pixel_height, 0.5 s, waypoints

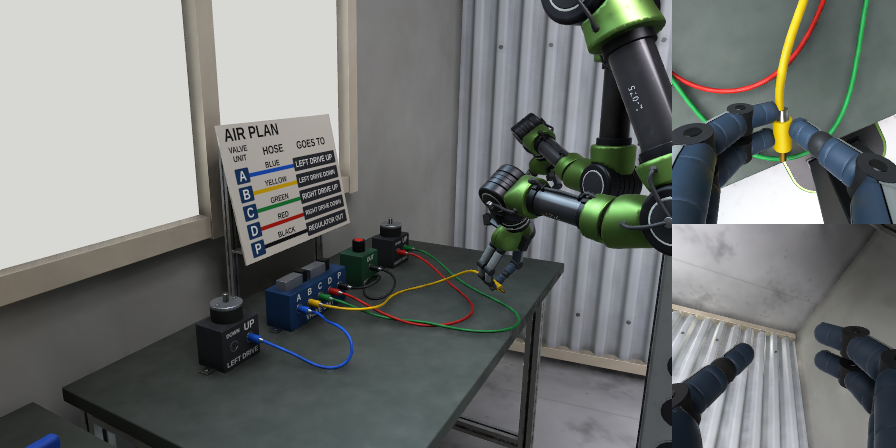R 613 353 1645, -1 94 35, -100 -2 1, 45, tips 0 -32 146, 12 31 147, -12 30 146. L 339 424 1119, -20 95 24, 89 8 45, 7, tips 0 12 144, 12 -12 146, -12 -13 146. Base. Camera 516, 0 25 97, 100 2 0

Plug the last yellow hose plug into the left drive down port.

R536196163500500500499t500500500i500500500m500500500 L445295088476576545493t500479489i500517492m500519491
